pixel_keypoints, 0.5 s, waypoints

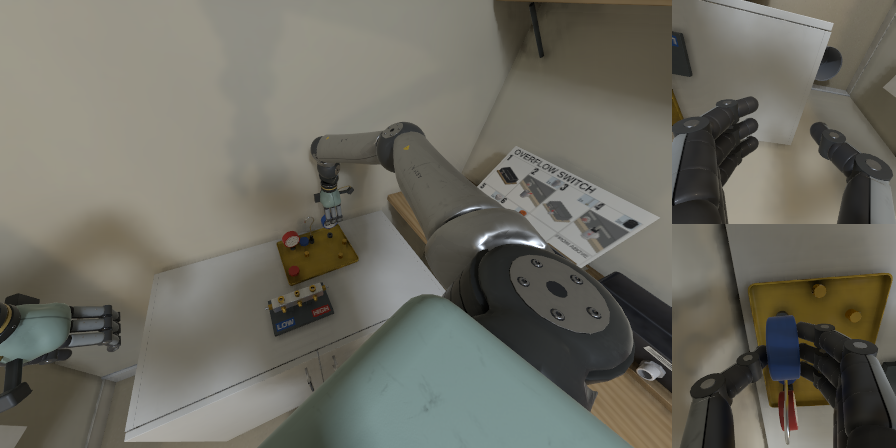R -25 -27 909, 0 70 72, 40 66 -64, 22, tips 0 -21 144, 23 19 146, 0 19 146, -23 19 147. L -448 215 402, -9 56 82, -88 34 -33, 52, tips 0 36 145, 23 -34 147, 0 -34 147, -23 -34 147. Base. Head -40 46. Camera 758, 0 -70 -72

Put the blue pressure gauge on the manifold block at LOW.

R474488283474522302476531308t500523490i500486496m500486496r500486496 L179660499224694497278661501t500500500i500500500m500500500r500500500 B500500500 E501500
